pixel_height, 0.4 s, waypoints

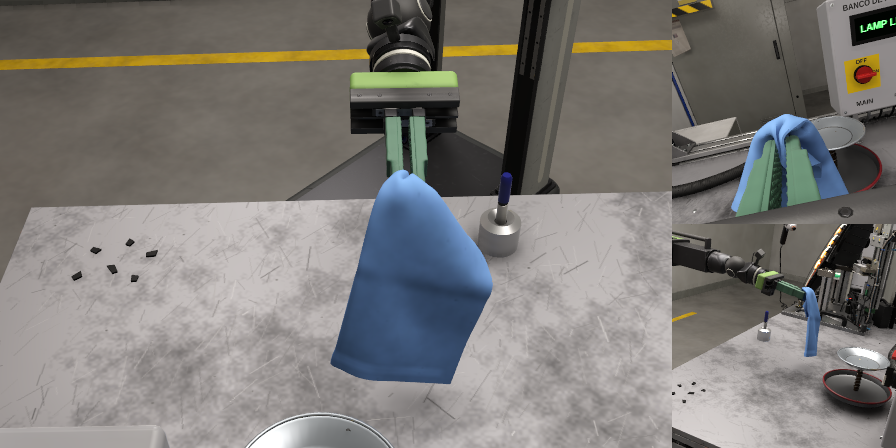R 51 509 597, -2 14 -99, -100 0 2, 8. Camera 756, -2 68 73, 100 4 0

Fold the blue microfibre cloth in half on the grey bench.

R403184259495501500497
